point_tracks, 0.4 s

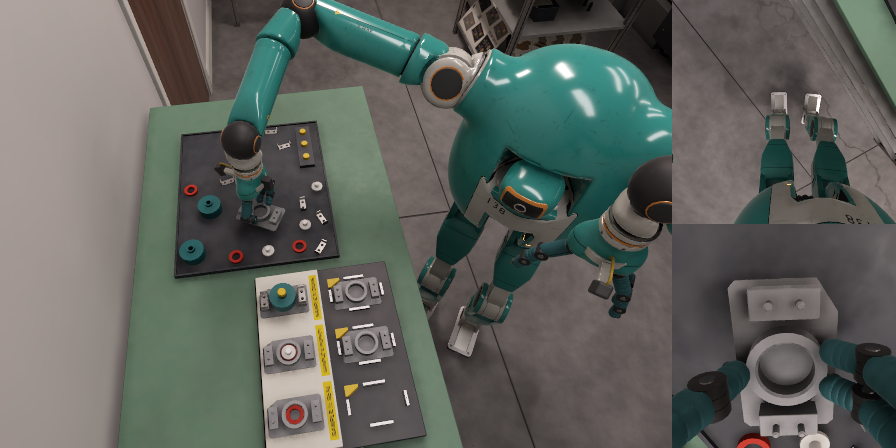R -179 -34 1019, -1 52 86, 31 -81 49, 40, tips 0 -29 145, 12 28 146, -12 28 147. L 353 88 665, 0 53 85, -87 -42 26, 126, tips 0 75 145, 12 -74 147, -12 -74 147. Base. Camera 916, 1 -53 -85
0: (249.7, 176.8, 0.916)
1: (252.8, 218.5, 1.004)
2: (263.1, 198.1, 1.033)
3: (0.000, -0.029, 0.145)
4: (0.012, 0.028, 0.146)
5: (-0.012, 0.028, 0.147)
10: (609.5, 241.7, 0.564)
11: (520.1, 259.9, 0.684)
12: (617.2, 303.1, 0.647)
13: (0.000, 0.075, 0.145)
14: (0.012, -0.074, 0.147)
15: (-0.012, -0.074, 0.147)
base: (0.000, 0.000, 0.000)

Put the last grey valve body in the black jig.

0: (253.8, 183.7, 0.865)
1: (258.5, 224.5, 0.956)
2: (265.6, 207.7, 0.979)
3: (0.000, -0.016, 0.142)
4: (0.012, 0.019, 0.144)
5: (-0.012, 0.017, 0.144)
10: (609.5, 241.5, 0.564)
11: (520.1, 259.8, 0.684)
12: (617.2, 303.0, 0.647)
